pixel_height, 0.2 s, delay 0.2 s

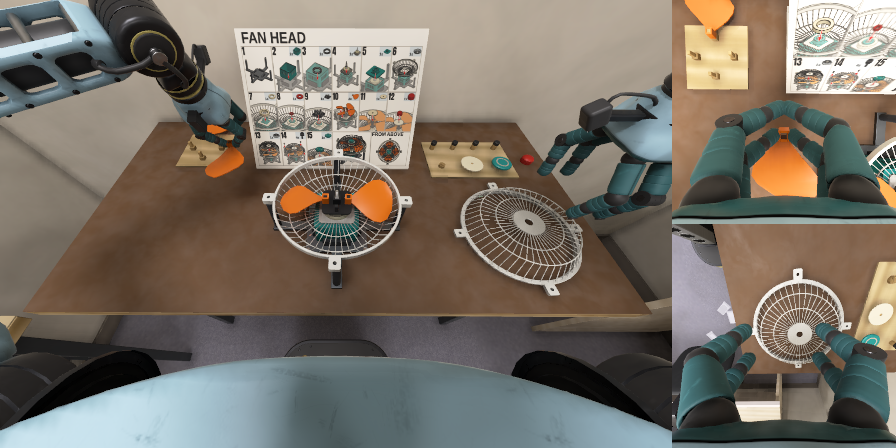R 350 249 222, 0 100 0, 1 0 100, 65, tips 18 -41 131, 19 41 131, -19 41 131, -19 -42 131. L -224 298 416, 0 91 42, 100 0 0, 0, tips 18 5 128, 19 -5 127, -19 -11 130, -19 11 130. Base. Head 0 57. Camera 444, 0 84 54, 100 0 0

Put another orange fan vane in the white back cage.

R573187195500500500499t500500500i500500500m500500500r500500500 L268145167497501499500t501475483i500534470m500542465r500459466 B500500500
